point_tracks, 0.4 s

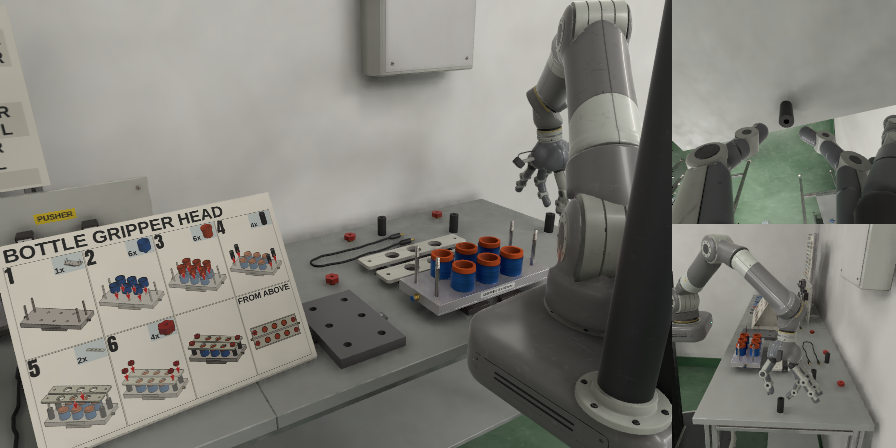R 578 -57 1326, 21 90 37, -16 -35 92, 41, tips 0 -34 176, 30 124 157, 0 31 178, -30 124 157. Base. Camera 524, -4 -93 -36
0: (550.0, 158.8, 1.281)
1: (558.9, 205.3, 1.298)
2: (545.9, 198.2, 1.354)
3: (0.000, -0.034, 0.176)
4: (0.030, 0.124, 0.157)
5: (0.000, 0.031, 0.178)
6: (-0.030, 0.124, 0.157)
base: (0.000, 0.000, 0.000)

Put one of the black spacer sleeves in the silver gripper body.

0: (548.4, 164.5, 1.289)
1: (557.3, 210.7, 1.305)
2: (544.4, 203.4, 1.362)
5: (0.000, 0.032, 0.178)
6: (-0.030, 0.125, 0.157)
